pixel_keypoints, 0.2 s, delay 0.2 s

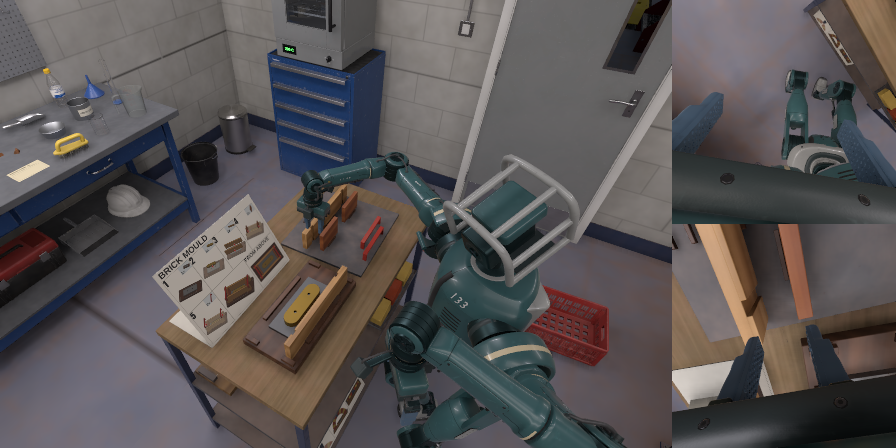R -79 12 1434, 0 73 69, 88 33 -34, 42. L 119 306 737, 0 72 69, -11 -69 72, 110. Base. Camera 1135, 0 -72 -69

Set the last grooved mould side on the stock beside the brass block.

R475451539469483537484492538 L570694500 B500500500
